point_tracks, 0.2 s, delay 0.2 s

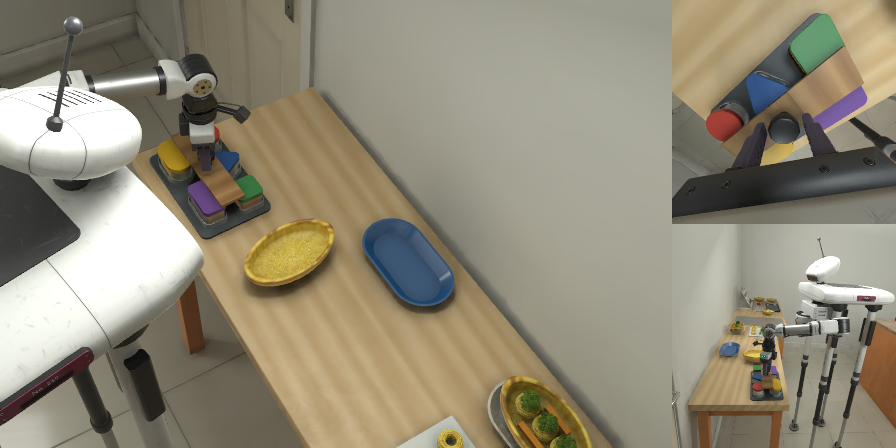R -275 -145 1769, -5 61 79, 13 79 -60, 50. Base. Camera 1418, 5 -61 -79
0: (200.1, 113.6, 1.674)
1: (204.0, 142.0, 1.790)
2: (205.2, 166.6, 1.748)
base: (0.000, 0.000, 0.000)

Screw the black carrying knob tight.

0: (200.1, 113.5, 1.674)
1: (204.0, 143.0, 1.788)
2: (205.2, 165.5, 1.750)
